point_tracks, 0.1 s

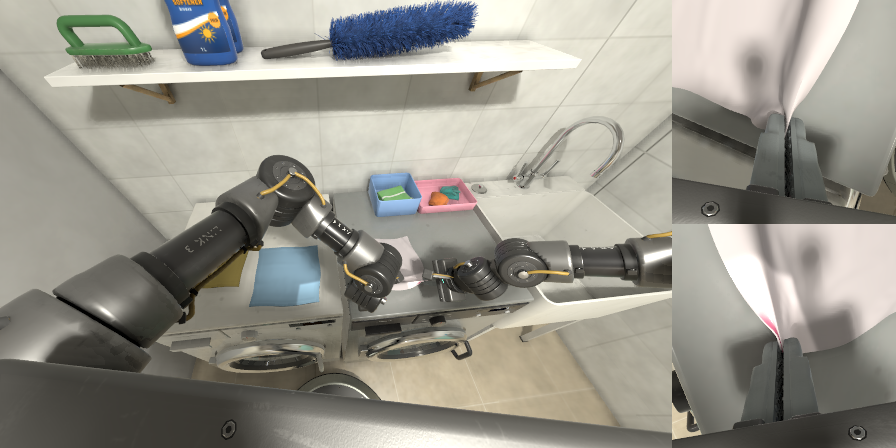R 286 176 699, -19 26 95, -9 -96 25, 3. L 88 191 687, 12 23 97, 9 97 -24, 3. Base. Head 5 50. Camera 1007, 0 -64 -77
0: (453.4, 278.4, 0.586)
1: (427.5, 283.3, 0.696)
2: (426.1, 275.8, 0.702)
10: (364.2, 287.0, 0.571)
11: (364.3, 289.2, 0.684)
12: (363.4, 281.6, 0.689)
base: (0.000, 0.000, 0.000)
head: (0.089, 0.871)

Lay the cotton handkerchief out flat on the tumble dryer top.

0: (456.0, 288.2, 0.583)
1: (429.0, 291.5, 0.694)
2: (427.5, 283.4, 0.699)
10: (365.3, 296.8, 0.568)
11: (365.2, 297.6, 0.681)
12: (364.2, 289.3, 0.687)
